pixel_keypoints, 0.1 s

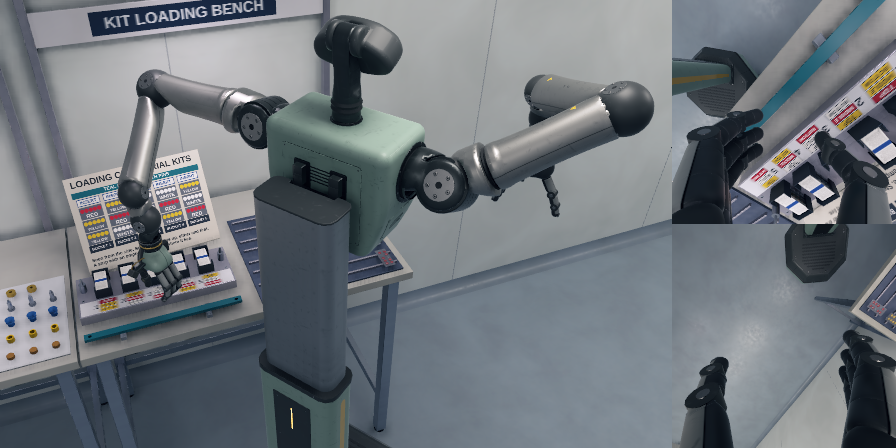R 481 -58 1606, -1 80 60, -83 -34 44, 126, tips 0 -75 145, 23 74 147, 0 74 147, -23 74 147. L -486 176 1762, -1 80 60, -87 -30 39, 59, tips 0 45 145, 23 -32 147, 0 -32 147, -23 -32 147. Base. Camera 1312, 1 -80 -60

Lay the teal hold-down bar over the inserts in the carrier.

R698403500716478500661450500 L317546500317589500332604499t500490500i500504500m500504500r500504500 B500500500
